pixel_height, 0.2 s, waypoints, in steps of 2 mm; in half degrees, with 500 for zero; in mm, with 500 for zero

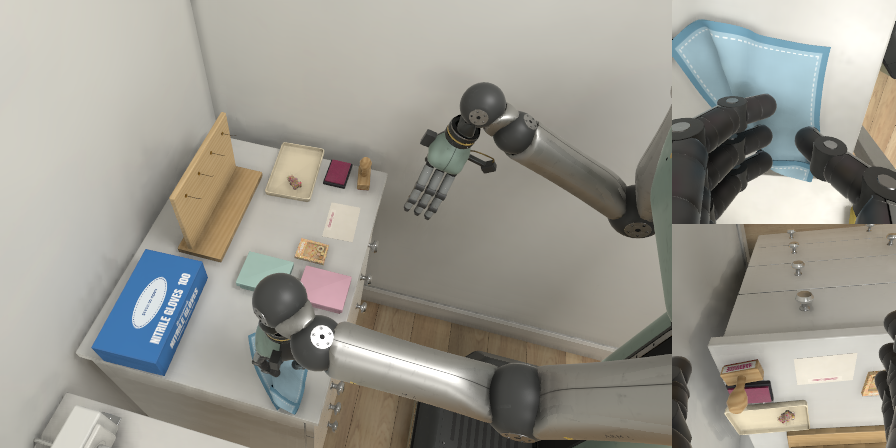R 218 788 683, -24 97 7, -26 0 -97, 126, tips 0 -75 145, 23 74 147, 0 74 147, -23 74 147. L -55 855 315, 0 100 0, 97 0 -24, 15, tips 0 17 145, 23 -14 146, 0 -16 146, -23 -15 146. Camera 1714, 3 81 59, 100 -4 0

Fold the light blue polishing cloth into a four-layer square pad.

R424181463 L287355429500490500496t500498500i500502500m500501500r500501500
